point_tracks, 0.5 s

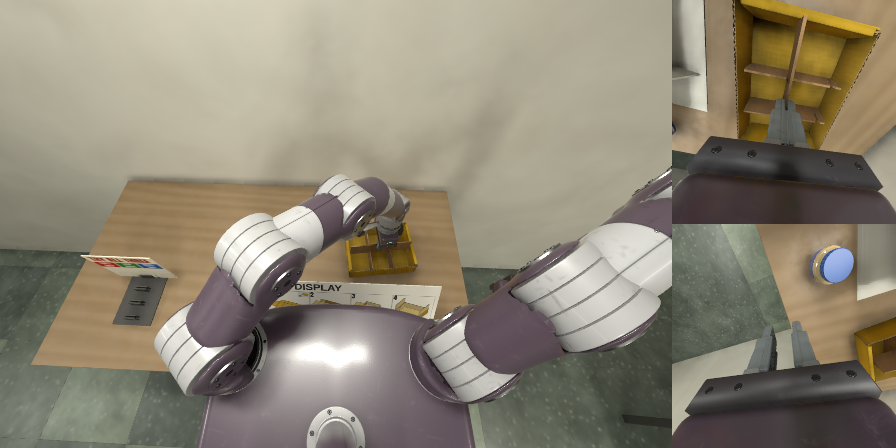R 418 216 738, 0 51 86, -98 -16 9, 24. L 145 65 899, 0 50 86, -10 -86 50, 2. Base. Camera 907, 0 -51 -86
0: (520.5, 292.0, 0.635)
1: (503.4, 307.0, 0.736)
2: (485.8, 303.9, 0.740)
10: (386.4, 224.6, 0.795)
11: (379.8, 240.2, 0.905)
12: (381.0, 246.4, 0.894)
base: (0.000, 0.000, 0.000)

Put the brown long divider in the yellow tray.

0: (520.4, 292.1, 0.635)
1: (503.3, 307.1, 0.736)
2: (485.7, 304.0, 0.741)
10: (386.0, 225.9, 0.801)
11: (379.5, 241.1, 0.911)
12: (380.7, 247.6, 0.899)
